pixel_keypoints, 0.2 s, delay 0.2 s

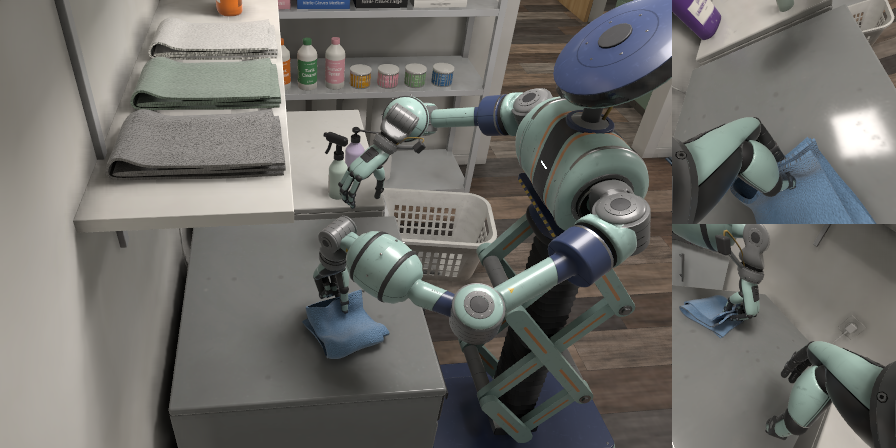R 73 -65 1509, -2 78 62, -87 29 -40, 60, tips 15 9 124, 21 85 125, 4 84 125, -13 85 122. L 11 187 1358, 22 94 24, 46 12 -88, 0, tips 15 -32 125, 17 -50 125, 6 -45 63, -10 -43 56. Camera 1036, 2 -78 -62

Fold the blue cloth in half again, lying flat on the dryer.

R530401500542453501513468499t500499500i500500500m500501500r500500500 L492547500511625484497614517t500529499i498459500m500501509r500503510
